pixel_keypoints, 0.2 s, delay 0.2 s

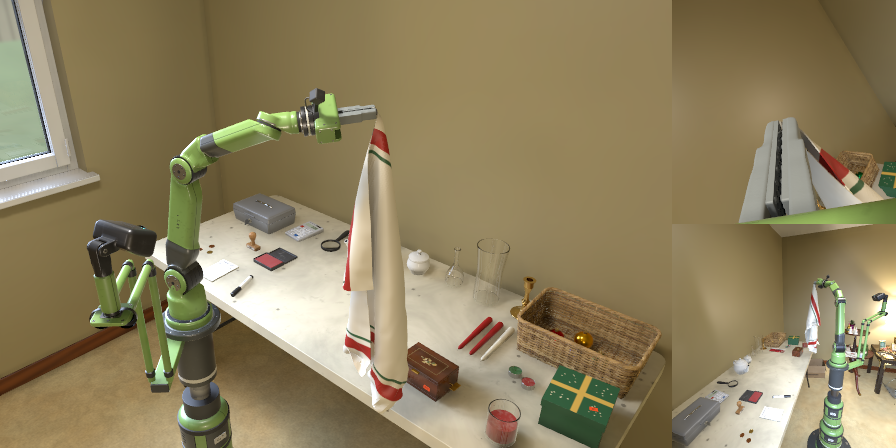R 91 -241 1194, 99 -14 2, 12 77 -63, 2. Camera 1153, 0 -89 -45

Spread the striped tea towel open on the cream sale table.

R482349478531324505537336504
